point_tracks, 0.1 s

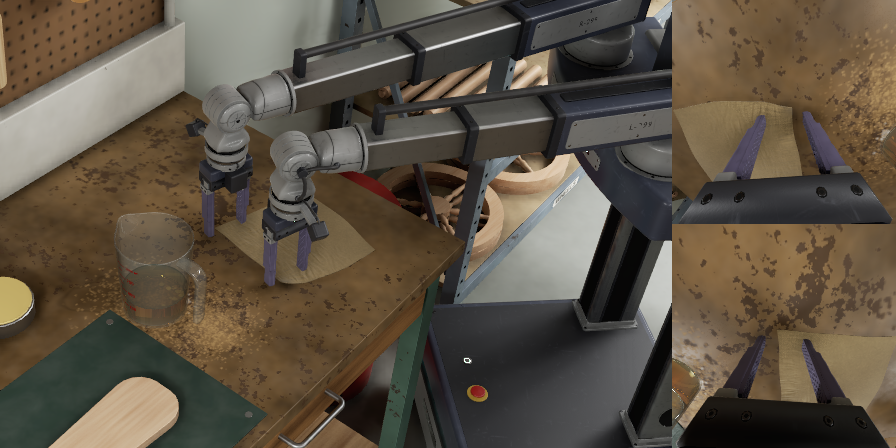R -189 -3 1912, -8 74 67, 79 -36 49, 54. L -82 75 1837, -8 74 67, -79 36 -50, 54. Camera 1287, 9 -75 -65
0: (225.1, 166.5, 1.832)
1: (205.9, 228.8, 1.894)
2: (242.3, 213.2, 1.930)
10: (289.1, 214.5, 1.757)
11: (266.6, 277.7, 1.819)
12: (303.2, 260.4, 1.856)

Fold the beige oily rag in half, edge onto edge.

0: (226.5, 166.2, 1.834)
1: (207.2, 228.3, 1.896)
2: (244.0, 213.1, 1.932)
10: (288.8, 214.0, 1.759)
11: (266.7, 277.0, 1.821)
12: (303.9, 260.1, 1.857)
